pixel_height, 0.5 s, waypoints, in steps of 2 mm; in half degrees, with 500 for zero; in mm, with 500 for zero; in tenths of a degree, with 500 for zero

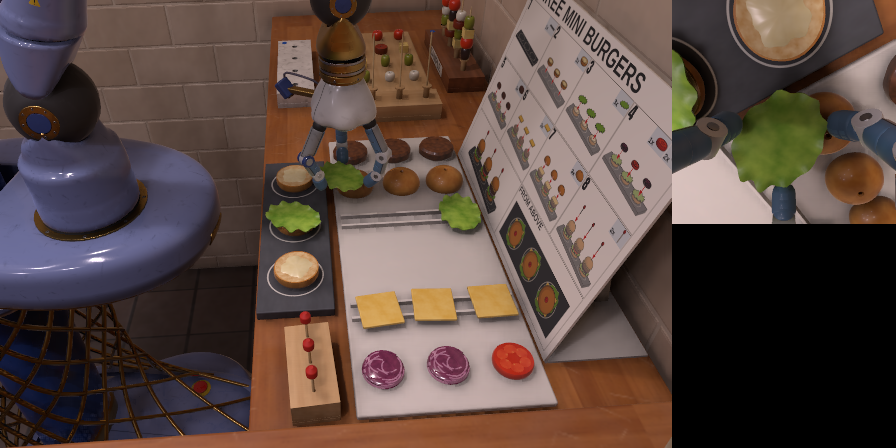R 4 475 675, 1 100 0, 83 -1 55, 63, tips 0 -40 146, 35 21 147, -33 19 146. Base. Camera 1435, -1 65 76, 100 2 0

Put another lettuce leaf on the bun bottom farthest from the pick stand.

R302160479500459501485t500503500i498498499m501498500 B500500500
